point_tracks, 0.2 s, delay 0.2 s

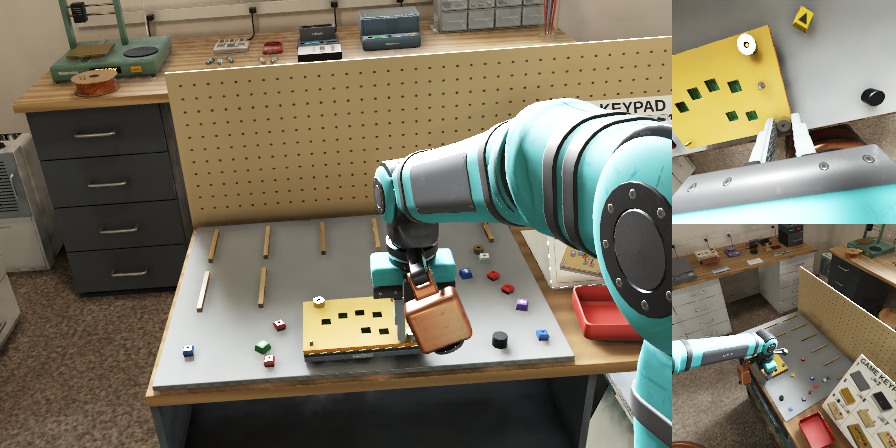R 110 151 1001, 6 87 49, 100 -6 -1, 22. Base. Camera 1412, -6 -87 -49
0: (411.2, 257.7, 0.942)
1: (397.0, 329.4, 1.001)
2: (426.4, 327.6, 1.001)
base: (0.000, 0.000, 0.000)

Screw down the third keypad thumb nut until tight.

0: (411.5, 257.3, 0.942)
1: (398.7, 329.1, 1.001)
2: (425.2, 327.4, 1.001)
